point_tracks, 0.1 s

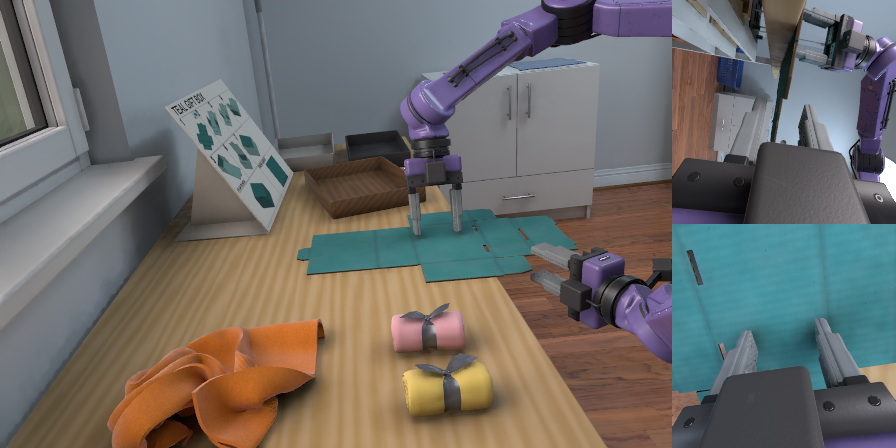R 180 4 996, 10 99 10, -99 9 6, 60. L 313 60 847, -42 -28 87, -10 -93 -35, 35. Base. Camera 1172, -11 -93 -35
0: (430.7, 157.4, 0.983)
1: (458.7, 223.0, 0.993)
2: (413.4, 227.0, 0.998)
10: (608.6, 293.6, 0.743)
11: (542.6, 246.1, 0.837)
12: (541.6, 279.0, 0.857)
base: (0.000, 0.000, 0.000)

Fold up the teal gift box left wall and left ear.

0: (430.3, 159.7, 0.985)
1: (458.2, 225.1, 0.995)
2: (413.0, 229.1, 1.000)
10: (588.3, 295.9, 0.740)
11: (524.8, 247.7, 0.834)
12: (524.2, 280.7, 0.853)
